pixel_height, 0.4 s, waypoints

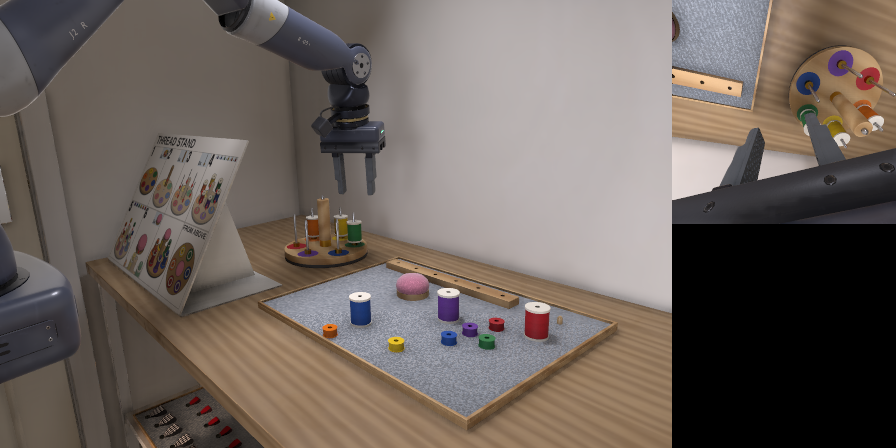R 30 175 957, 4 99 16, -93 -2 35, 46. Base. Camera 333, -1 25 97, 100 5 0

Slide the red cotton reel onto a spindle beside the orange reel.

R410208140496538502500 B500500500
